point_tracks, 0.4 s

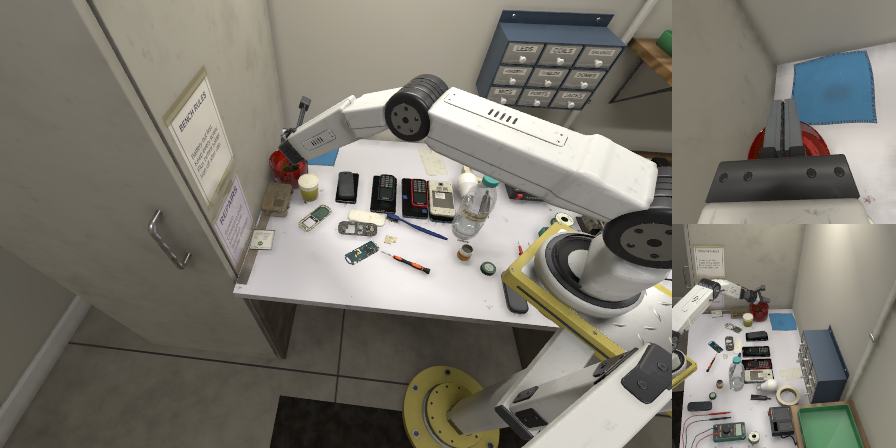R -119 -262 890, -11 -45 89, 97 13 19, 1. Camera 679, 0 -61 -79
0: (293.5, 141.6, 0.784)
1: (290.3, 131.9, 0.888)
2: (297.7, 133.3, 0.892)

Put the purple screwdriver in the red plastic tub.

0: (292.4, 154.1, 0.800)
1: (289.6, 143.2, 0.905)
2: (296.4, 144.5, 0.909)
